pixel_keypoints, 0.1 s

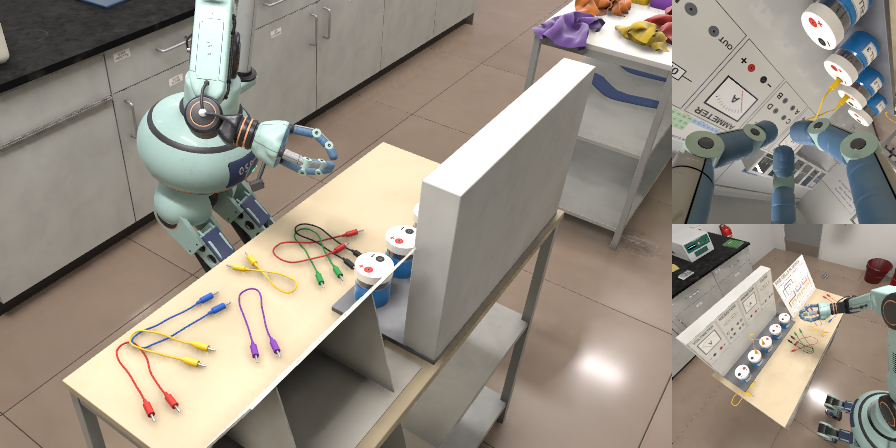R -16 -120 1358, 94 33 8, 6 -39 92, 13, tips 0 -15 146, 12 7 146, -13 7 147. Base. Camera 984, 2 -79 -61

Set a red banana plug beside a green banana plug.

R439372512491418503494409507t500497500i503502500m497502500 B500500500
